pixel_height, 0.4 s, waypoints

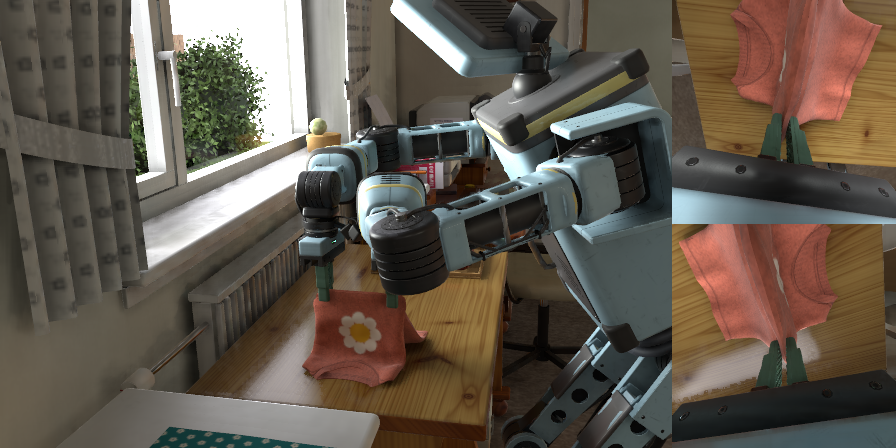R -41 458 1244, 1 100 -1, -39 0 -92, 8. L 88 458 1193, -1 100 0, 40 0 92, 8. Base. Camera 586, -1 25 97, 100 5 0

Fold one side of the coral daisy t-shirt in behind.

R321285150500500500497 L389291150501500501498
